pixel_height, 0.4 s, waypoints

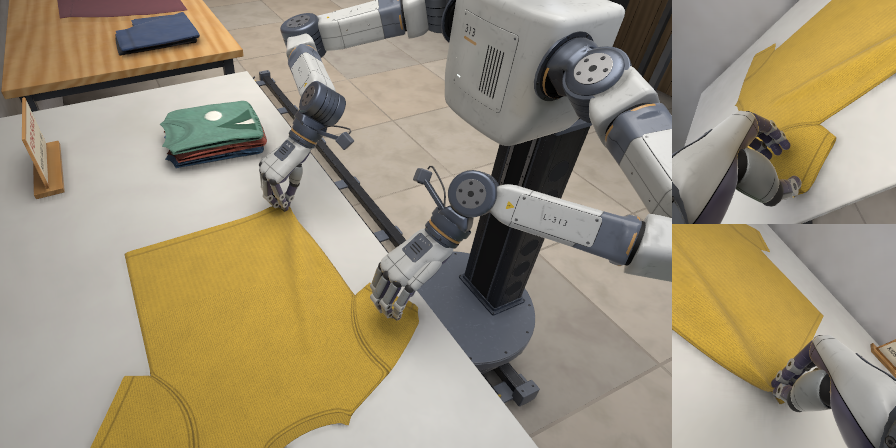R -108 653 786, -4 100 -3, -80 -5 -60, 0, tips 14 42 124, 22 48 125, 6 50 126, -12 47 122, -28 49 109. L 106 644 530, -2 100 -1, 88 3 47, 37, tips 15 -21 124, 21 -73 125, 4 -73 125, -13 -73 122, -28 -76 109. Base. Camera 685, 0 67 74, 100 0 0

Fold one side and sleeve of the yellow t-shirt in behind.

R283203032t507543474i496477487m499486492r500500500l500500500 L392305017499500501500t500500500i500500500r500500500l500501500
